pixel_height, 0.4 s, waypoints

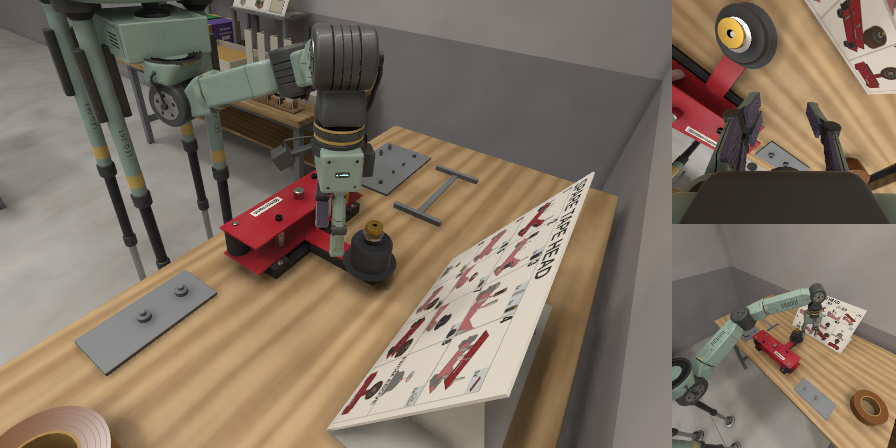R 14 359 449, 0 100 0, 14 0 -99, 58. Base. Camera 522, 3 61 79, 100 -5 0

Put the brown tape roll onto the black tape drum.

R332230162500500500500 B516435499
